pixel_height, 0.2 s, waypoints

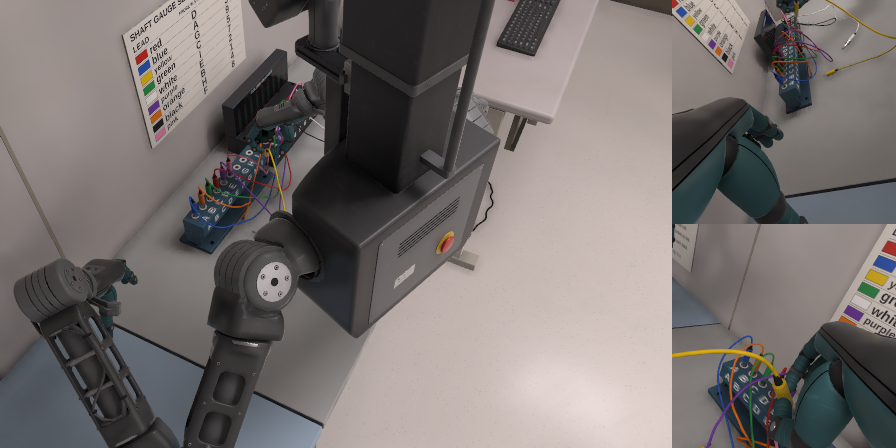R -128 944 1015, -24 94 -23, -97 -26 -4, 2, tips 18 34 106, 18 58 108, 6 45 63, -10 43 55. L -352 920 591, 0 100 0, -10 0 -99, 96, tips 15 12 123, 21 -106 124, 4 -106 125, -13 -107 122. Base. Camera 1148, 3 76 65, 100 -3 0

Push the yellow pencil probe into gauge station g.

R264144209485510496498t500505497i501494497m500499501r500500500 L118305228
